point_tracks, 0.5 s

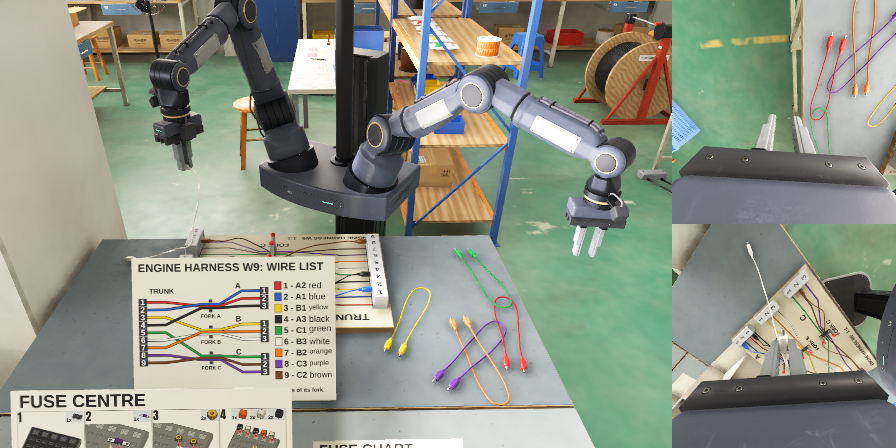R -381 -151 1288, 0 85 52, 60 -42 68, 11. L 553 57 1137, 0 85 52, -99 -7 12, 23. Base. Camera 878, 0 -85 -52
0: (176.1, 117.4, 1.226)
1: (178.9, 165.3, 1.278)
2: (188.9, 161.1, 1.299)
10: (598.2, 201.6, 1.075)
11: (573.6, 248.1, 1.140)
12: (594.0, 249.5, 1.135)
base: (0.000, 0.000, 0.000)

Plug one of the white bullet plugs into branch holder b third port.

0: (199.5, 134.5, 1.231)
1: (204.3, 181.1, 1.285)
2: (207.9, 177.6, 1.302)
10: (598.2, 201.7, 1.074)
11: (573.7, 248.2, 1.140)
12: (594.1, 249.7, 1.135)
